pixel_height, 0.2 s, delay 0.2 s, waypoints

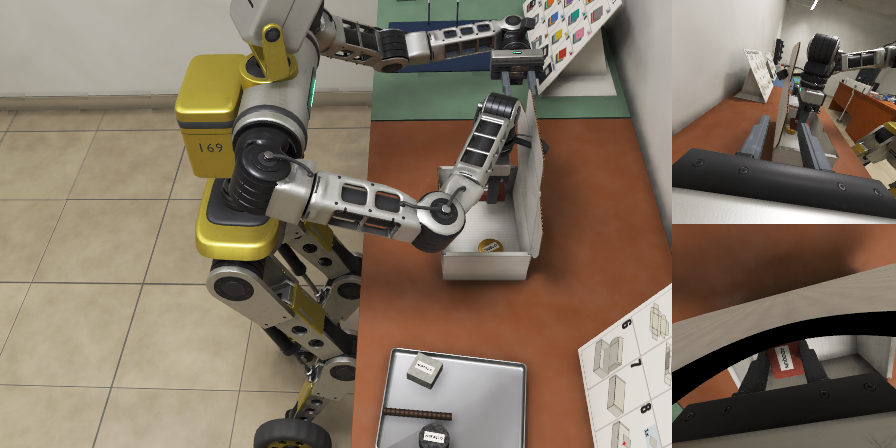R 239 1118 1091, -1 100 0, -8 0 -100, 39. L 318 1020 1275, -7 9 -99, -100 1 7, 40. Base. Camera 1221, -6 74 67, 100 7 0

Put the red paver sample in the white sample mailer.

R489196056500506500489 L519094201 B500500500
